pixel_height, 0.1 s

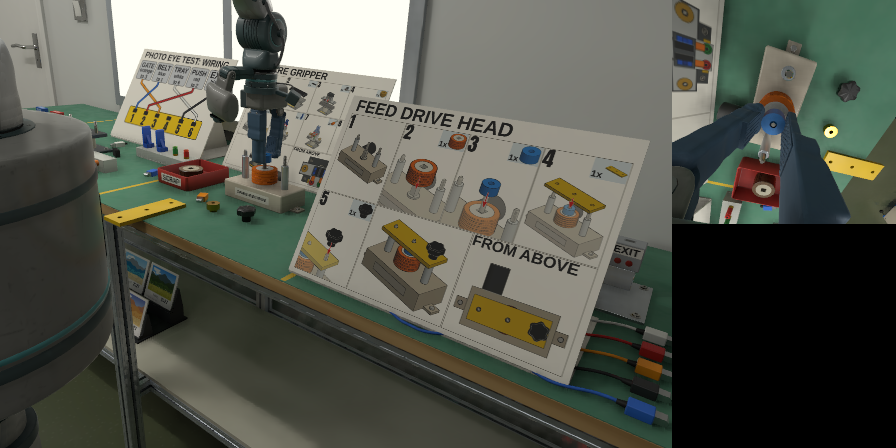R -144 263 1022, 0 100 0, -58 0 -81, 26. Base. Camera 364, 2 37 93, 100 -6 0

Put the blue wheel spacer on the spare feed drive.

R260158098500500500495 B500500500
